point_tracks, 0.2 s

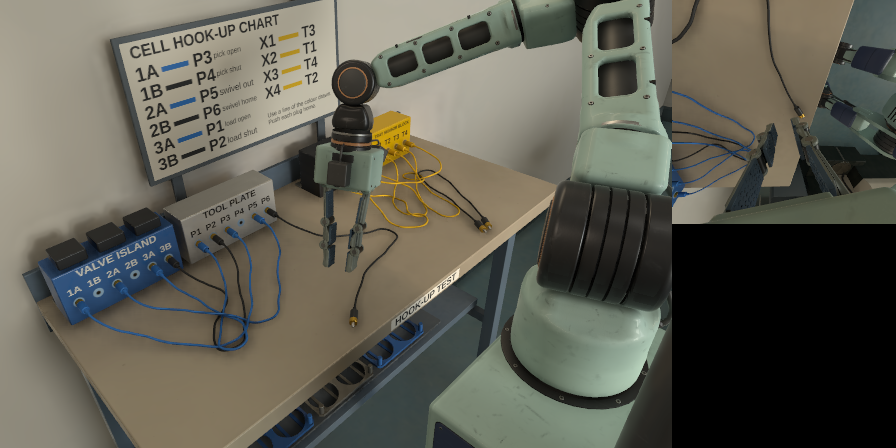R 8 53 857, -8 95 29, 92 19 -35, 28. Base. Camera 620, -4 -83 -55
0: (346.1, 184.7, 0.822)
1: (326.6, 251.7, 0.866)
2: (352.9, 257.7, 0.849)
base: (0.000, 0.000, 0.000)

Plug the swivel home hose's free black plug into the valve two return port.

0: (350.6, 195.6, 0.812)
1: (334.2, 266.3, 0.845)
2: (362.8, 268.8, 0.836)
